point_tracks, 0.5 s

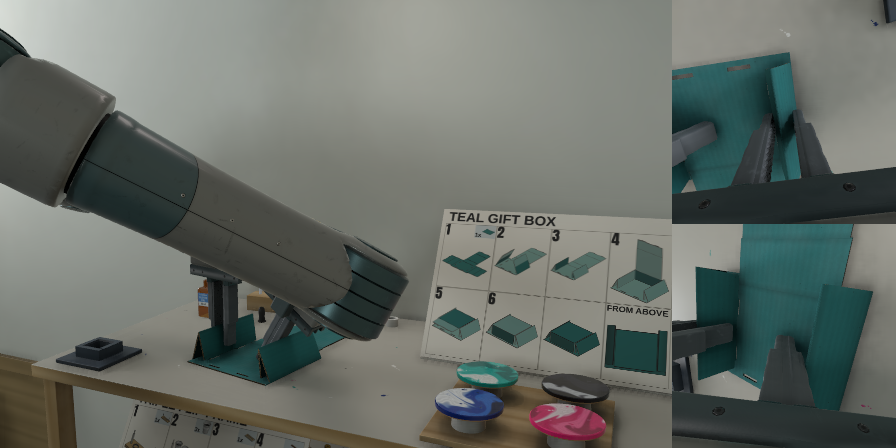R -130 241 1163, -44 78 45, 67 62 -41, 0. L -216 217 1217, -1 99 15, -81 -9 57, 22. Base. Camera 421, -1 -99 -15
0: (290.9, 306.9, 1.108)
1: (261.0, 349.9, 1.167)
2: (267.8, 357.5, 1.158)
10: (221.4, 274.9, 1.198)
11: (215.0, 333.4, 1.229)
12: (230.7, 337.7, 1.205)
base: (0.000, 0.000, 0.000)

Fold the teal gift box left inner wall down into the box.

0: (290.1, 315.0, 1.112)
1: (260.8, 358.0, 1.169)
2: (267.6, 365.6, 1.161)
10: (222.7, 276.3, 1.199)
11: (218.7, 335.5, 1.226)
12: (231.4, 338.7, 1.206)
